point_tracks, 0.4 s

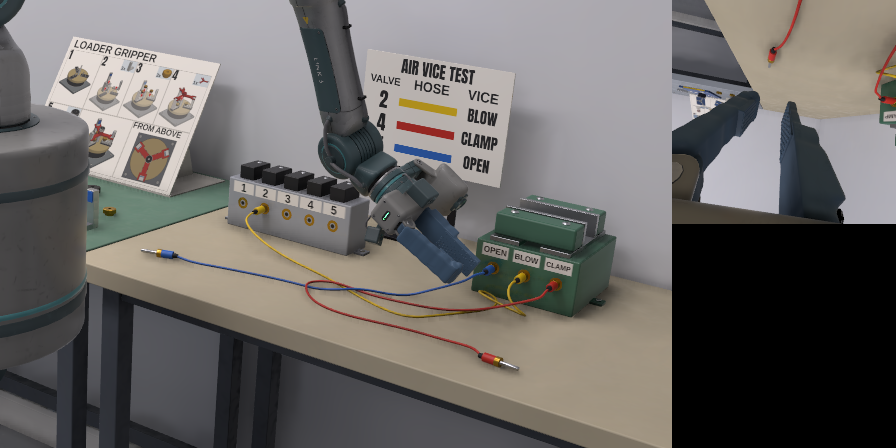R 189 59 1537, 67 70 -24, 56 -27 78, 31. Camera 607, 9 -95 -29
0: (408.3, 206.3, 1.566)
1: (457.0, 269.2, 1.517)
2: (473.4, 258.4, 1.557)

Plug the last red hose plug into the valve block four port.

0: (429.6, 247.0, 1.557)
1: (475.3, 312.7, 1.503)
2: (494.2, 301.5, 1.540)
